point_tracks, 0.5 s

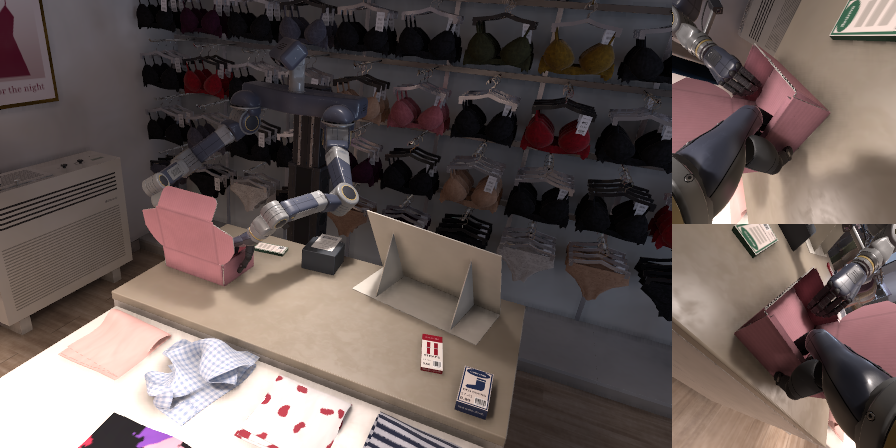R -533 92 1616, -18 97 16, 94 22 -25, 4, tips 17 38 122, 22 57 125, 5 57 122, -13 55 122, -27 57 109. L -317 145 1529, -21 97 13, 84 25 -48, 4, tips 16 -41 122, 21 -61 125, 4 -60 123, -13 -60 122, -28 -62 109. Base. Camera 820, 7 -91 -41
0: (183.3, 215.9, 1.596)
1: (175.7, 249.3, 1.619)
2: (181.7, 250.9, 1.613)
3: (0.017, 0.038, 0.122)
4: (0.022, 0.057, 0.125)
5: (0.005, 0.057, 0.122)
6: (-0.013, 0.055, 0.122)
7: (-0.027, 0.057, 0.109)
10: (243.7, 232.0, 1.513)
11: (239.7, 269.1, 1.523)
12: (234.0, 266.8, 1.535)
13: (0.016, -0.041, 0.122)
14: (0.021, -0.061, 0.125)
15: (0.004, -0.060, 0.123)
16: (-0.013, -0.060, 0.122)
17: (-0.028, -0.062, 0.109)
base: (0.000, 0.000, 0.000)

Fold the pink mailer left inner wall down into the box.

0: (183.3, 217.7, 1.598)
1: (176.3, 251.2, 1.621)
2: (181.4, 252.6, 1.616)
3: (0.017, 0.058, 0.114)
4: (0.020, 0.040, 0.117)
5: (0.005, 0.056, 0.122)
6: (-0.012, 0.053, 0.121)
10: (241.9, 233.8, 1.512)
11: (238.2, 270.4, 1.528)
12: (233.7, 268.5, 1.538)
13: (0.018, -0.061, 0.113)
14: (0.020, -0.048, 0.121)
15: (0.004, -0.056, 0.122)
16: (-0.012, -0.056, 0.122)
17: (-0.028, -0.060, 0.109)
